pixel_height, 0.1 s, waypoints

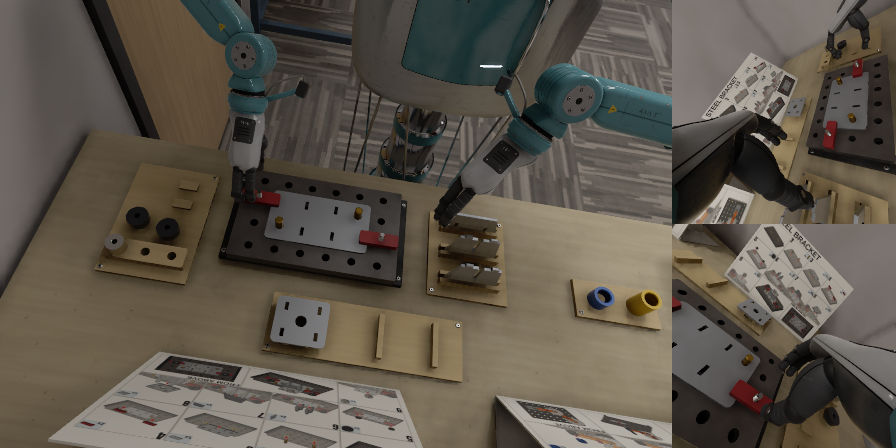R -88 687 467, 3 100 -2, -20 -1 -98, 56, tips 15 11 125, 21 82 125, 4 83 126. L 269 603 389, 0 100 0, 74 0 67, 83, tips 15 2 125, 24 -96 125, 7 -96 125. Base. Camera 800, 8 87 48, 100 -10 0

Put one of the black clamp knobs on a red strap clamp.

R246182111500511500501t500500500i500500500m500500500 L461201198500499500499t500500500i500500500m500500500 B500500500
